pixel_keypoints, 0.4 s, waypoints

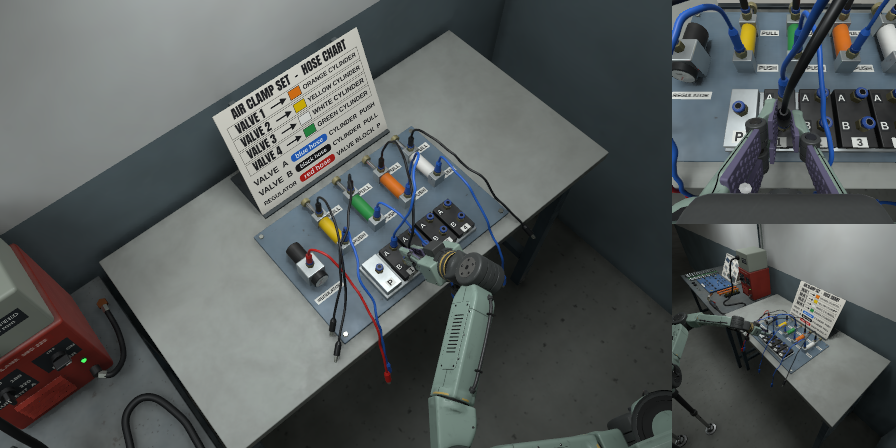R 172 66 1422, -41 -12 90, 78 -57 28, 13. Base. Camera 2236, -5 -49 -87

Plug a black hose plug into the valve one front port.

R605559503571545502578537500
